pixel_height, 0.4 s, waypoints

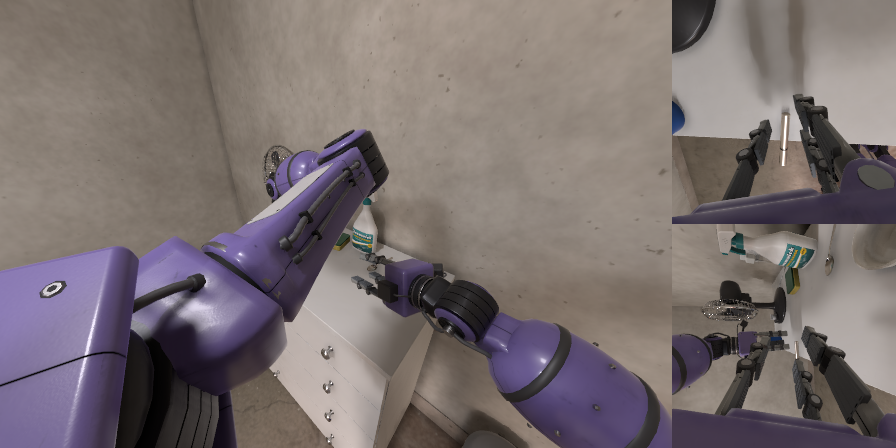R 79 367 434, -47 36 81, 4 92 -38, 41. L -159 470 623, 0 100 0, 90 0 -45, 40. Camera 547, 0 49 87, 100 0 0

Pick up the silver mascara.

R360268162494515539501 L289254077500500500500
